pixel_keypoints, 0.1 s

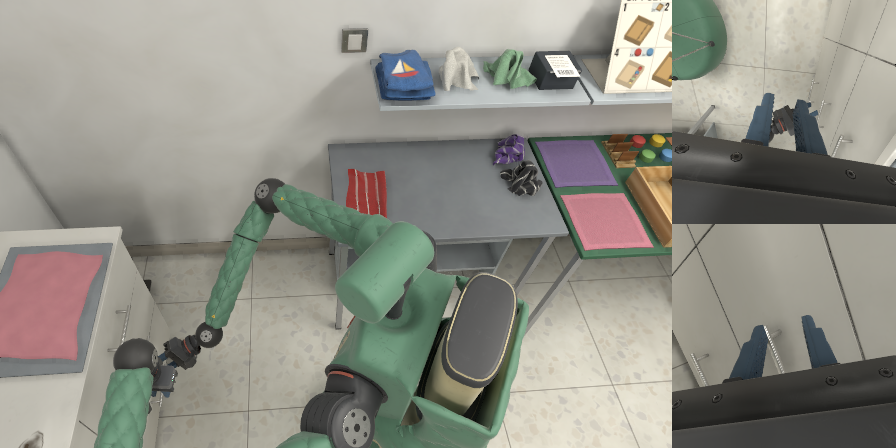R -591 477 1616, -84 55 -4, -39 -65 -65, 39. L -436 416 1226, -3 61 79, -100 -5 0, 23. Base. Camera 2120, 3 -61 -79

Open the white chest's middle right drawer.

R352683511325711520315700519 L312722500 B500500500
